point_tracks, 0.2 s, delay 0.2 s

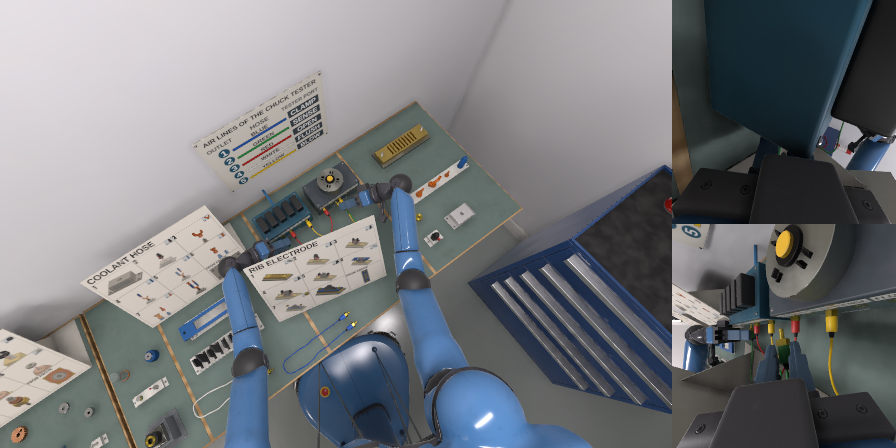R 30 -67 1129, -79 26 55, 49 -26 83, 16. L -186 73 1164, 74 -32 60, 36 -56 -75, 16. Base. Camera 1157, -5 -33 -94
0: (371.9, 194.2, 1.062)
1: (341.0, 205.6, 1.114)
2: (345.7, 203.5, 1.144)
10: (256.5, 254.9, 1.093)
11: (286.3, 240.2, 1.151)
12: (283.9, 245.2, 1.178)
base: (0.000, 0.000, 0.000)

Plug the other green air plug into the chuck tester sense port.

0: (372.0, 194.3, 1.062)
1: (342.1, 205.2, 1.119)
2: (344.8, 204.0, 1.136)
10: (255.6, 253.7, 1.094)
11: (284.8, 240.2, 1.158)
12: (283.5, 242.9, 1.173)
